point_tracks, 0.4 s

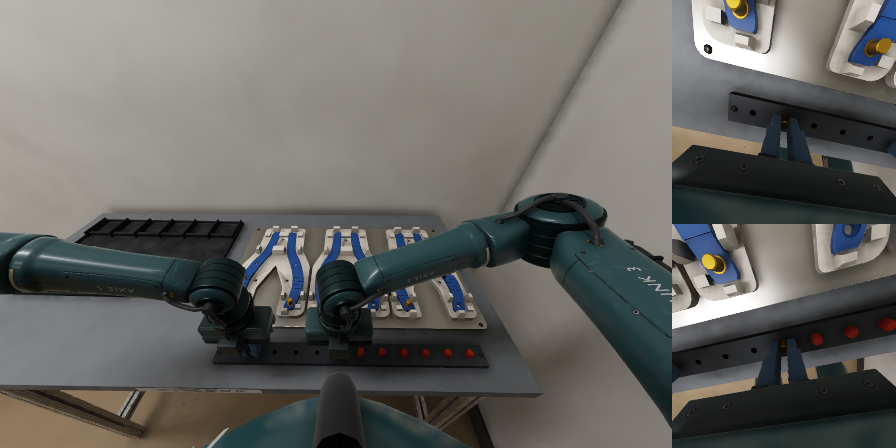R 6 252 448, 0 78 63, 100 1 -1, 10. L -170 250 449, -1 79 62, 100 2 0, 10. Base. Camera 1364, 0 -79 -62
0: (338.1, 318.4, 0.373)
1: (330.1, 349.1, 0.448)
2: (345.4, 349.4, 0.447)
10: (234.5, 316.3, 0.375)
11: (257.9, 348.1, 0.449)
12: (242.7, 347.8, 0.449)
base: (0.000, 0.000, 0.000)

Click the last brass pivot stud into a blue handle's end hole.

0: (339.5, 309.6, 0.358)
1: (333.6, 342.9, 0.433)
2: (344.2, 343.1, 0.433)
10: (230.7, 308.0, 0.359)
11: (253.1, 342.3, 0.433)
12: (242.6, 342.1, 0.433)
